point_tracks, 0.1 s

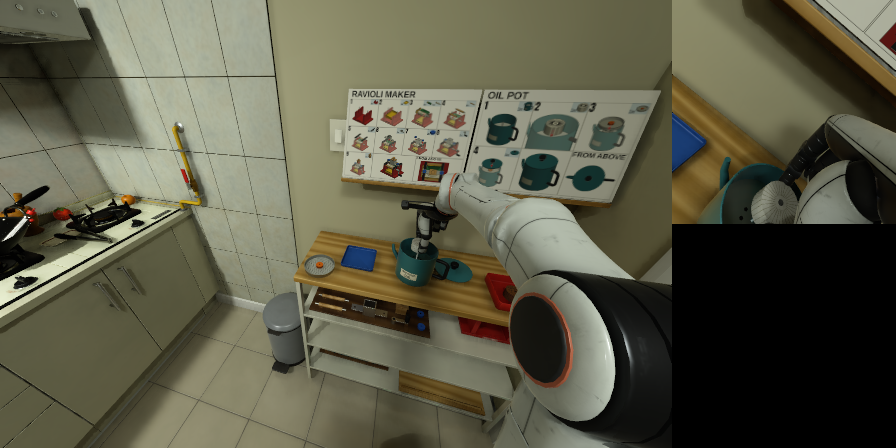R 294 62 779, 1 83 56, 19 -55 81, 29, tips 21 32 177, 21 100 178, 9 64 89, -14 61 80, -31 59 72. Camera 1419, 0 -85 -53
0: (427.1, 211.2, 0.712)
1: (420.3, 245.2, 0.759)
2: (418.7, 236.6, 0.799)
3: (0.021, 0.032, 0.177)
4: (0.021, 0.100, 0.178)
5: (0.009, 0.064, 0.089)
6: (-0.014, 0.061, 0.080)
7: (-0.031, 0.059, 0.072)

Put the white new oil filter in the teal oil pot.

0: (426.7, 212.8, 0.715)
1: (419.6, 245.1, 0.769)
2: (418.5, 239.2, 0.796)
3: (0.023, 0.048, 0.173)
4: (0.024, 0.085, 0.175)
5: (0.009, 0.063, 0.089)
6: (-0.014, 0.062, 0.079)
